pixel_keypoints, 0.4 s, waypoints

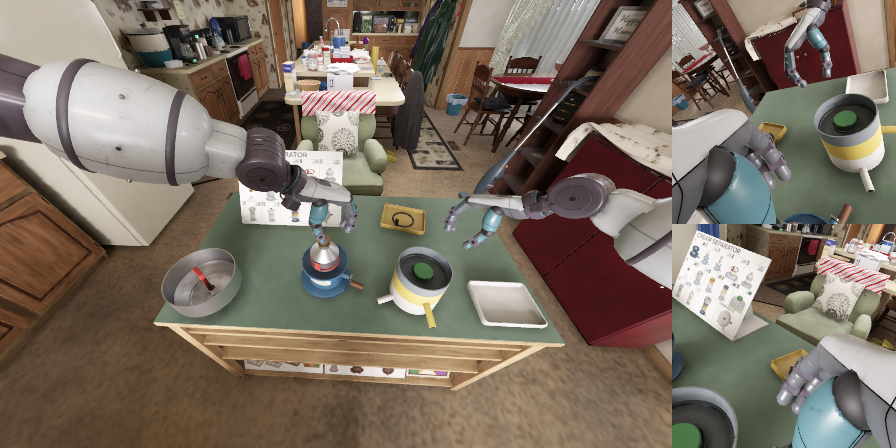R 354 29 640, -32 74 59, -33 -67 66, 49, tips 21 23 153, 30 93 155, 6 93 155. L -3 18 567, 8 75 66, -83 42 -37, 50, tips 22 -23 154, 30 -93 155, 5 -93 154. Base. Head 0 45. Camera 1458, 0 -71 -71

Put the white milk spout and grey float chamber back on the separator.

R659494515633554500616522511t500500500i500500500m500499499 L500456474499532456514501495t500500500i500500500m500500500 B500500500
